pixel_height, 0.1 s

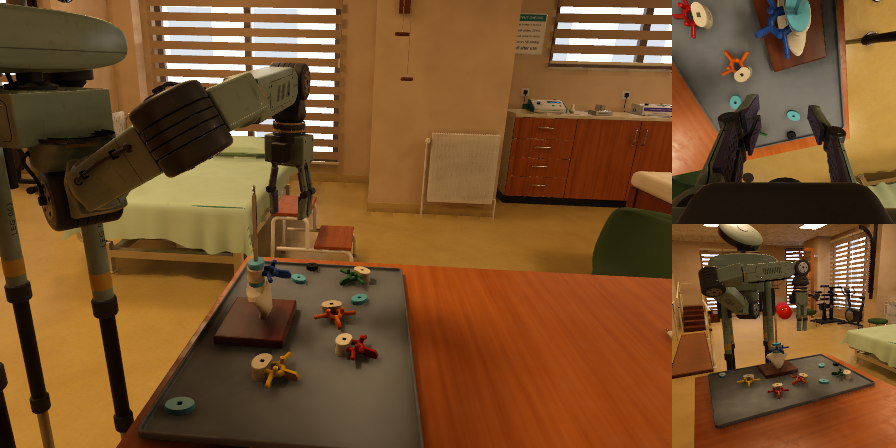R -89 276 931, -1 100 0, -94 -1 35, 56. Base. Camera 501, 1 32 95, 100 -2 0

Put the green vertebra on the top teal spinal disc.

R304206220500512499503 B500500500
